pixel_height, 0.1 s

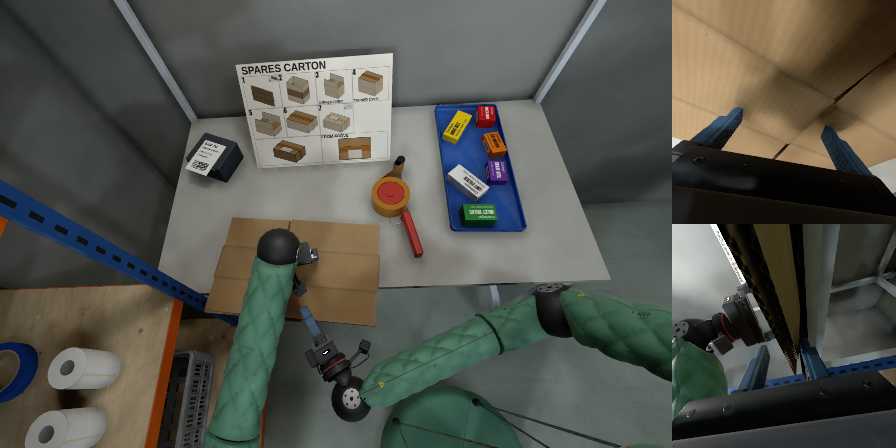R -118 799 152, -50 1 86, 0 100 -1, 42. L -163 814 291, -5 97 22, -98 -1 -19, 110. Base. Camera 845, -5 90 44, 100 6 0

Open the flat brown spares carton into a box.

R306312053502501500498 L293264018500499496501 B500500500
